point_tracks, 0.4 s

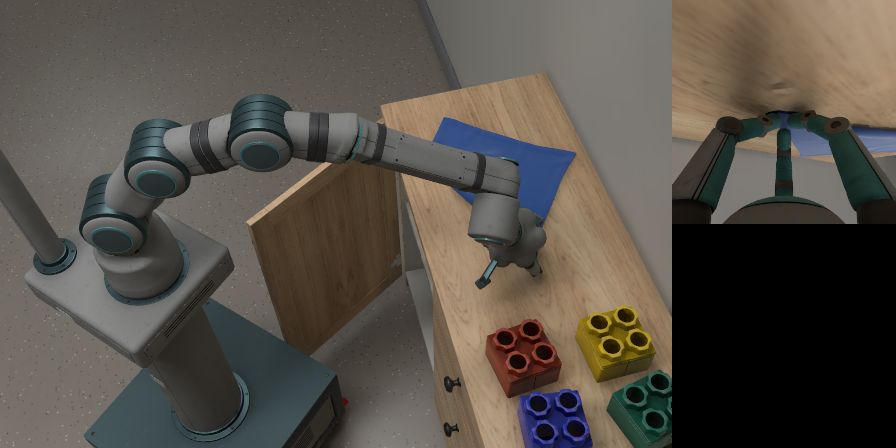R 390 51 1596, 42 20 89, -39 -84 37, 12, tips 0 -15 177, 14 9 177, -14 8 178. Camera 2152, -11 -61 -79
0: (512.5, 237.2, 1.489)
1: (528.8, 254.7, 1.590)
2: (521.3, 241.4, 1.602)
3: (0.000, -0.015, 0.177)
4: (0.014, 0.009, 0.177)
5: (-0.014, 0.008, 0.178)

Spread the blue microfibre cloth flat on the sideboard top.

0: (518.4, 245.9, 1.470)
1: (533.4, 261.4, 1.572)
2: (527.6, 251.2, 1.581)
3: (0.000, -0.013, 0.176)
4: (0.010, 0.006, 0.176)
5: (-0.009, 0.005, 0.174)
